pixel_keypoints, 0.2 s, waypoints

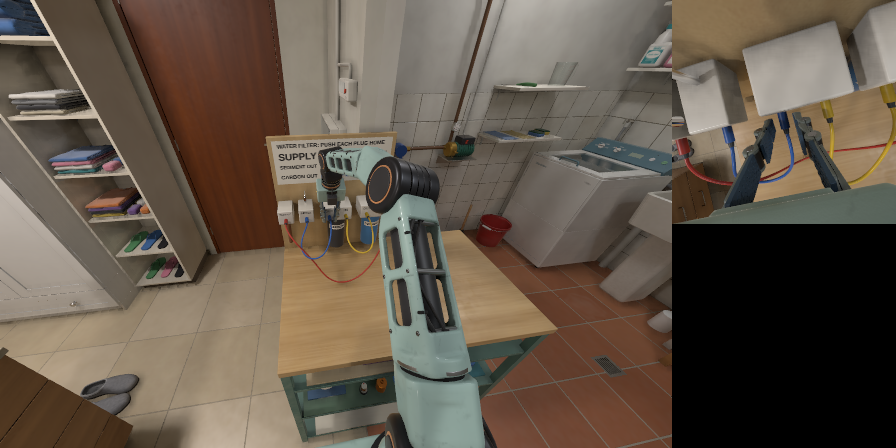R -25 -28 898, -4 59 80, 99 -8 12, 32. Base. Head -9 35. Camera 742, 0 -81 -58

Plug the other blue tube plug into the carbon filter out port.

R494451478485484480501482481 B500500500 E500500
